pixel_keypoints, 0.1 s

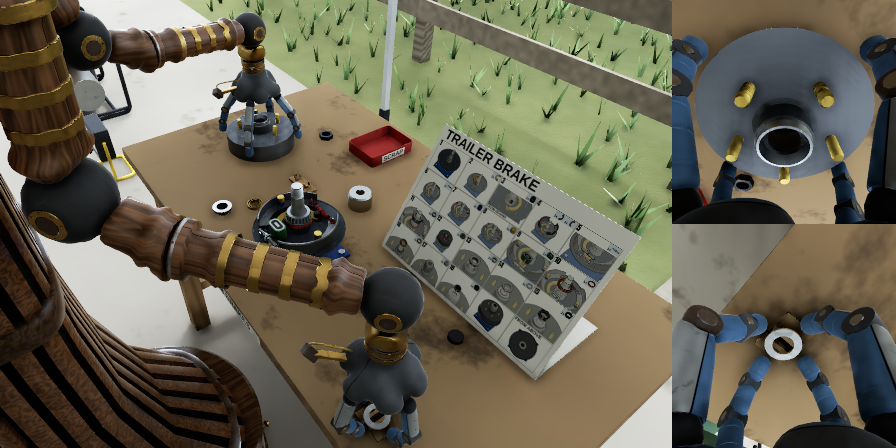R 68 308 821, -1 75 66, 81 -38 45, 58, tips 0 -39 179, 39 0 179, 0 38 179, -39 0 179. L -214 -267 1435, 0 75 66, -99 -11 12, 195, tips 0 110 179, 110 0 179, 0 -109 178, -110 0 179. Base. Camera 797, 0 -75 -66

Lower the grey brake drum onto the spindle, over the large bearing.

Rt500500500i499500500m500500500r500500500 L420300500389353500460363501t500494500i495500500m500506500r506500500 B500500500
